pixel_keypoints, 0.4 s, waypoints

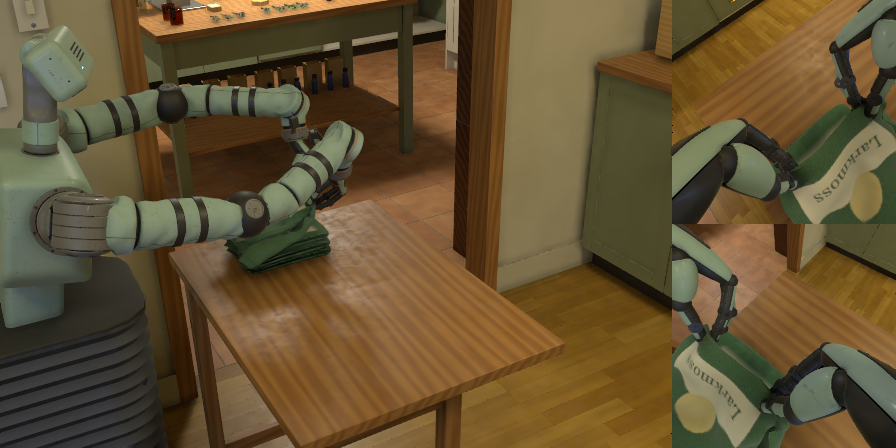R -48 -44 1803, -67 64 37, 64 26 72, 0, tips 18 29 105, 18 42 105, 6 39 103. L -98 -88 1893, -41 91 -11, -80 -41 -43, 0, tips 9 -34 104, 18 -44 105, 8 -48 106. Base. Camera 903, -5 -89 -45

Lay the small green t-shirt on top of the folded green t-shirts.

R518427505480475505484479505t501541476i495473484m498494496 L483386507458449505465454505t509465478i498524485m496514493 B500500500
